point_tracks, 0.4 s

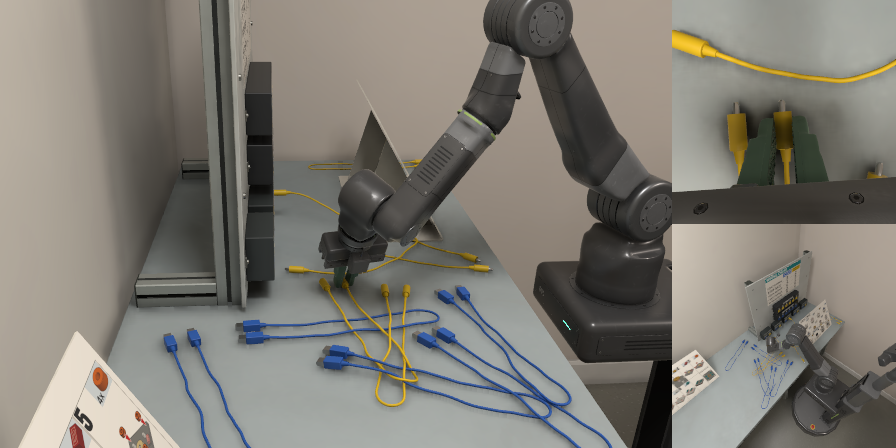R 15 103 1249, -16 65 74, 95 -11 30, 12. Base. Camera 613, 2 -92 -40
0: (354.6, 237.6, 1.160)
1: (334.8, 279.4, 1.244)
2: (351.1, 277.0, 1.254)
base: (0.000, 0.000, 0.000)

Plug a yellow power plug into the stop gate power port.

0: (354.3, 230.5, 1.156)
1: (337.5, 272.5, 1.242)
2: (347.6, 271.0, 1.248)
